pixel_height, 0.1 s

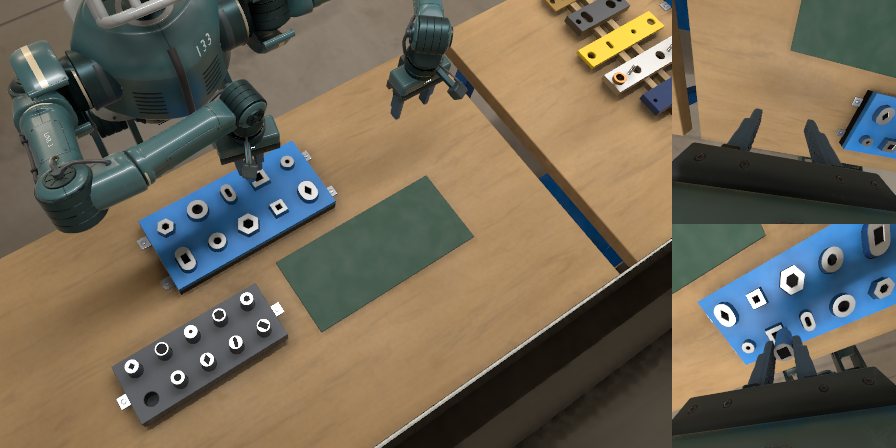R -94 1118 618, 0 100 0, -93 0 -36, 24. L 218 1096 756, -1 100 0, -84 0 -55, 60. Base. Camera 1253, 6 91 41, 100 -6 0

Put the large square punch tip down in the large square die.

R254158121500501500476 L409104157 B500500500
